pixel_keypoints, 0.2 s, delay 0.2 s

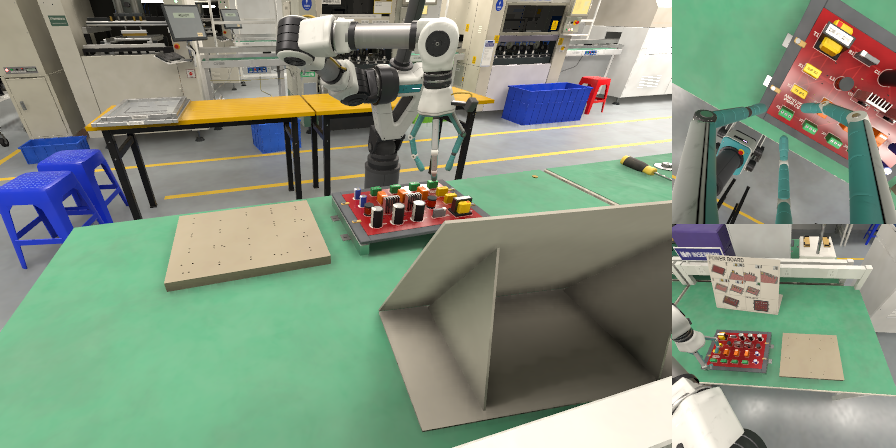R 248 -136 855, 13 82 56, -96 25 -14, 60, tips 0 -37 200, 31 18 200, -31 18 200. Base. Camera 398, 0 -85 -53

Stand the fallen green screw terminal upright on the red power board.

R583281405598359415563370410t500496500i503502500m496502500 B500500500
